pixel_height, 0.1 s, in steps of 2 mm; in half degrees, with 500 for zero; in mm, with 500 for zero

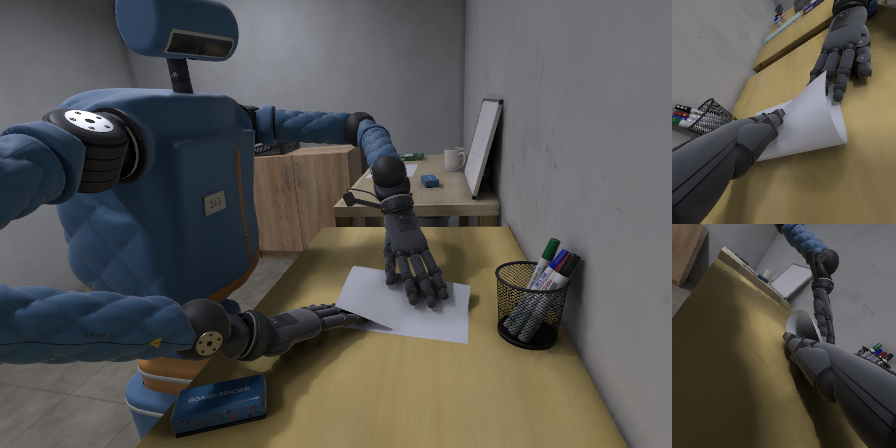R -76 392 485, 25 95 20, 73 -32 61, 29, tips 59 103 74, 33 143 96, 6 154 100, -22 144 96. L 97 340 626, -1 100 5, -20 -5 98, 28, tips 58 -103 74, 33 -143 97, 6 -153 102, -22 -144 97. Camera 1100, -3 32 95, 100 9 0

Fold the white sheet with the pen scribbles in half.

R311361352499500502485t500501500i500499501m500493508r500500500 L401281380499500500501t500500500i500500500m500500500r500501500
